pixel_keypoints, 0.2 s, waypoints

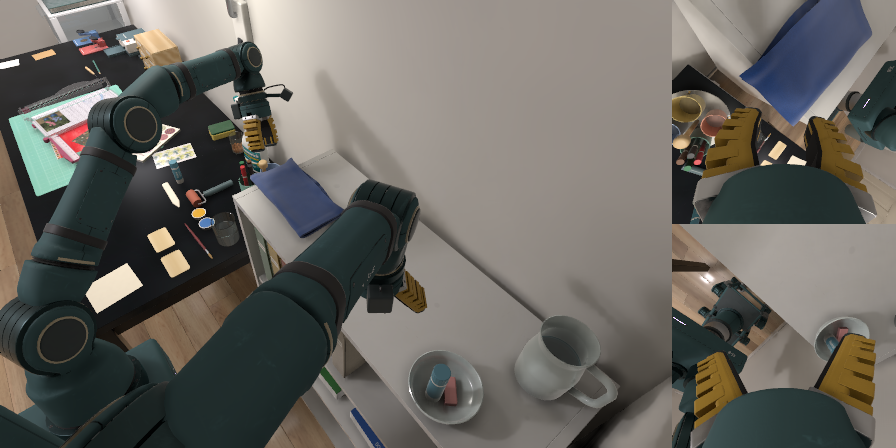R 57 121 622, 2 67 74, 100 -1 -2, 87. L -177 -197 1020, 19 93 32, -31 37 -88, 48. Camera 689, -2 -67 -74

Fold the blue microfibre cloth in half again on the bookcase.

R542545500503619500571618500 L411306515421381506431376503
